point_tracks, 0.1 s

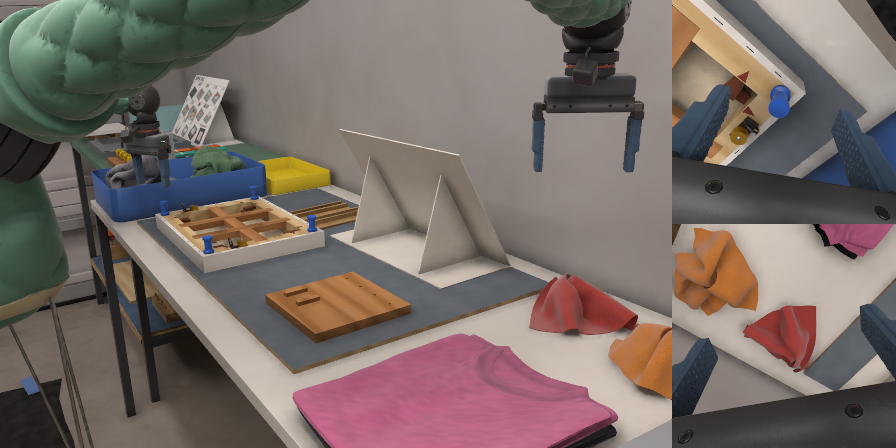R 348 -87 918, 4 95 31, -98 -2 20, 110. L -473 -112 1685, 5 95 31, -86 -12 49, 79. Base. Camera 530, -4 -95 -30
0: (588.5, 74.6, 0.881)
1: (631.3, 161.5, 0.905)
2: (534.0, 161.5, 0.930)
10: (145.8, 133.9, 1.648)
11: (138.5, 178.4, 1.709)
12: (166.2, 181.5, 1.660)
base: (0.000, 0.000, 0.000)

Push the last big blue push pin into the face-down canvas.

0: (588.4, 74.6, 0.881)
1: (631.3, 161.5, 0.905)
2: (534.0, 161.5, 0.930)
10: (134.1, 126.8, 1.606)
11: (122.6, 172.2, 1.674)
12: (159.1, 176.3, 1.610)
